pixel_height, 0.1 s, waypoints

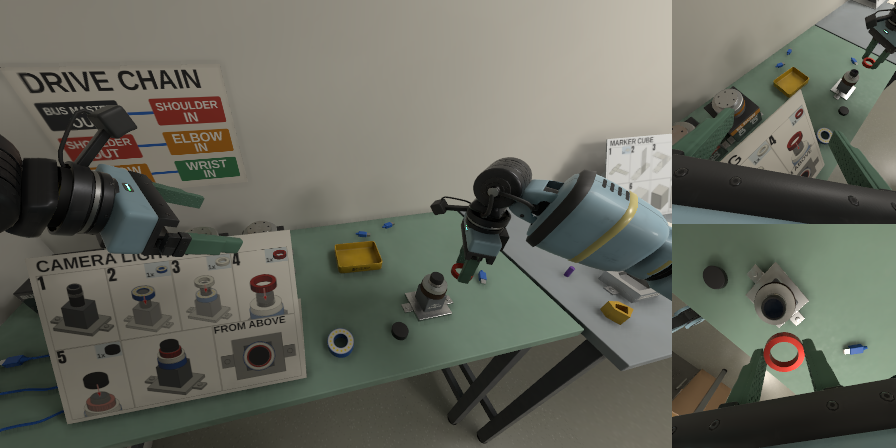R 277 400 369, 0 100 0, 32 0 95, 43. L -181 212 287, 49 63 61, 69 14 -71, 110. Base. Camera 547, 0 60 80, 100 0 0

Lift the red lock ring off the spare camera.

R483279126499525500489 L210220336500500500500 B500500500
